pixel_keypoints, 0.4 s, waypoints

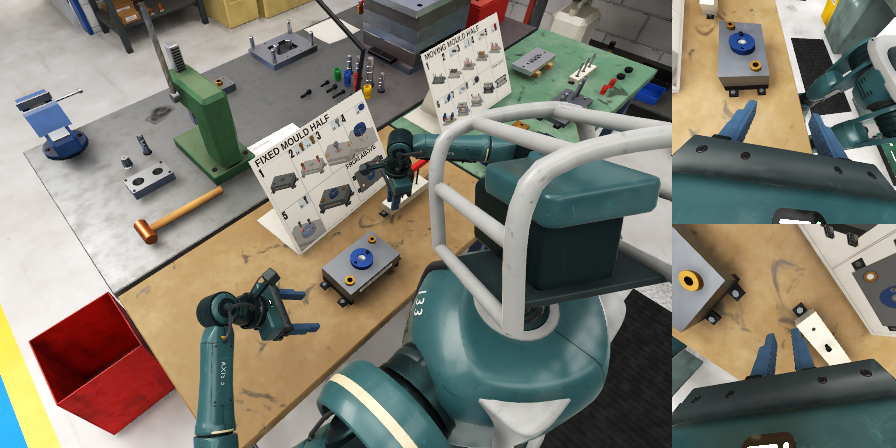R 161 -62 1156, 2 63 78, -27 -75 61, 22. L -65 190 891, 73 15 67, 40 70 -59, 73. Base. Camera 948, -3 -63 -77

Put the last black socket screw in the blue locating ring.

R570396554571447552561436547 L423628500 B500500500
